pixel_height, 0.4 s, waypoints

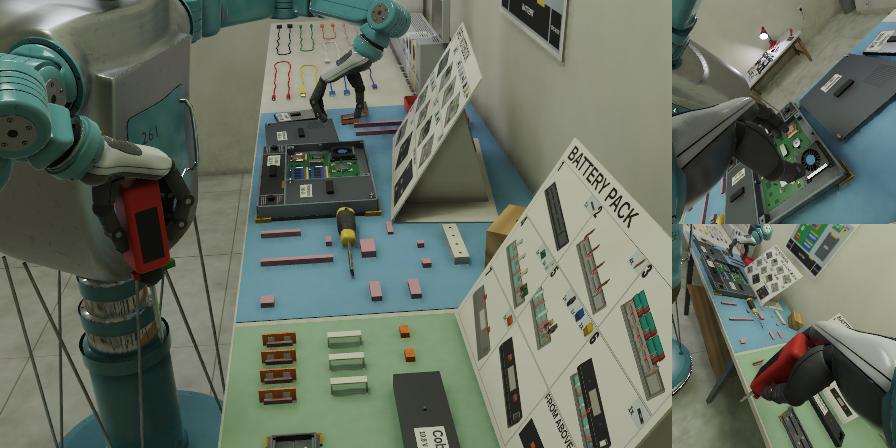R -228 386 766, 1 99 15, 80 -10 60, 35, tips 16 13 124, 22 63 126, 3 64 125. L -14 516 1533, 0 100 0, 100 0 5, 55, tips 15 -12 124, 21 -82 126, 4 -82 125. Base. Camera 624, -2 45 89, 100 5 0

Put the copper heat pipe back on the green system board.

R149228240500500500485t503544486i498472487m501485493 L339112108500500500499t500500500i500500500m500500500 B488522525
